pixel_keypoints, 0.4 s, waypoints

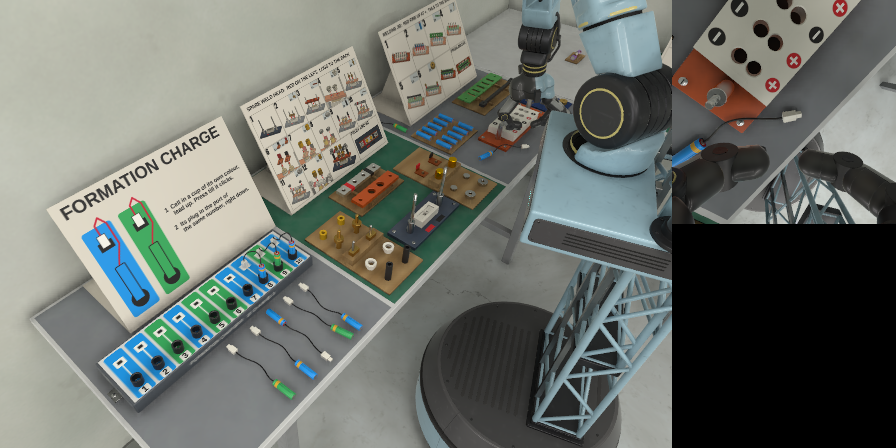R 550 -281 1473, 14 70 70, 99 -9 -11, 22, tips 0 -24 158, 30 123 159, 0 22 160, -30 125 157. Base. Camera 915, 1 -71 -70

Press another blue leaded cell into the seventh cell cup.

R685298491671352493683356488t500500500i500502498m500500501r500500500 B500500500
